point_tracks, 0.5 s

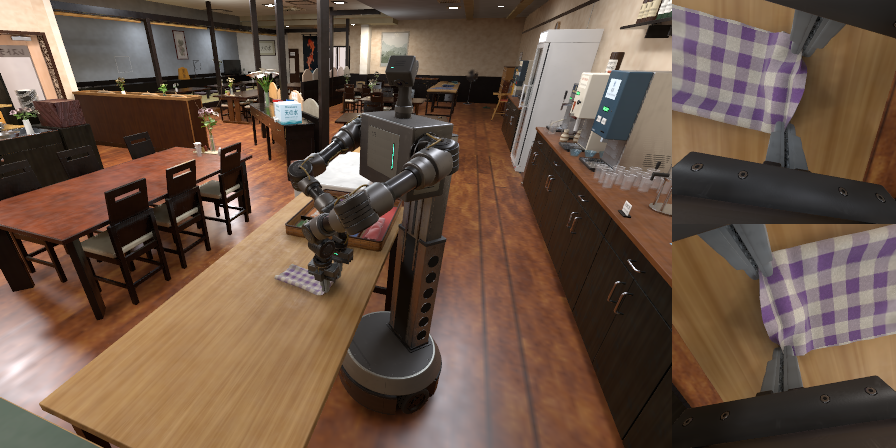R 7 207 1375, -4 92 40, -89 -21 40, 2. L -40 248 1289, 6 83 56, 89 21 -40, 2. Base. Camera 841, 0 -89 -45
0: (337.9, 247.3, 1.327)
1: (339.1, 274.0, 1.370)
2: (334.3, 272.5, 1.379)
10: (322.3, 263.7, 1.222)
11: (327.2, 288.1, 1.285)
12: (322.1, 286.5, 1.294)
base: (0.000, 0.000, 0.000)

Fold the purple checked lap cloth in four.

0: (337.3, 245.4, 1.324)
1: (338.3, 272.1, 1.368)
2: (334.0, 270.7, 1.376)
10: (321.5, 261.7, 1.220)
11: (326.2, 286.2, 1.283)
12: (321.7, 284.7, 1.291)
